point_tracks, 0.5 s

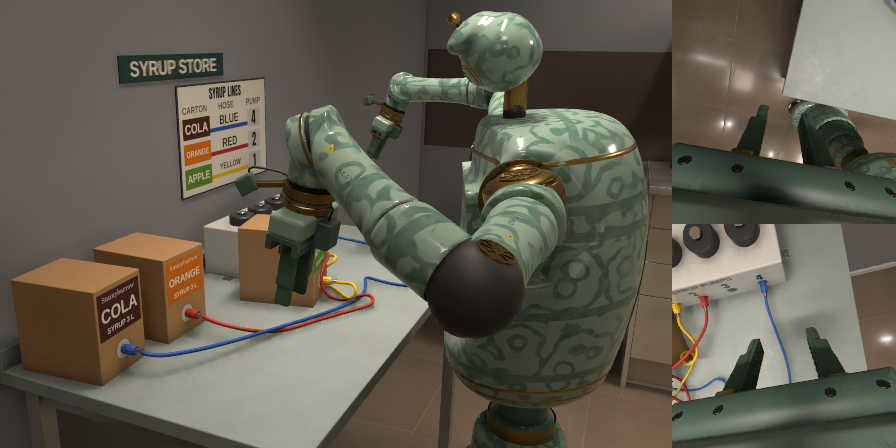R 103 -194 1847, -38 83 41, 41 -25 88, 51. L -60 89 872, -19 91 36, 41 -26 87, 35. Base. Camera 1460, 1 -96 -28
0: (388.3, 117.2, 1.798)
1: (366.5, 156.9, 1.816)
2: (375.5, 153.0, 1.878)
10: (305.8, 206.7, 0.829)
11: (300.1, 281.9, 0.896)
12: (280.7, 296.3, 0.848)
base: (0.000, 0.000, 0.000)

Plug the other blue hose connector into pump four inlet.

0: (388.4, 117.4, 1.798)
1: (366.7, 157.1, 1.816)
2: (375.7, 153.2, 1.879)
10: (305.8, 206.6, 0.829)
11: (300.1, 281.9, 0.896)
12: (280.7, 296.2, 0.848)
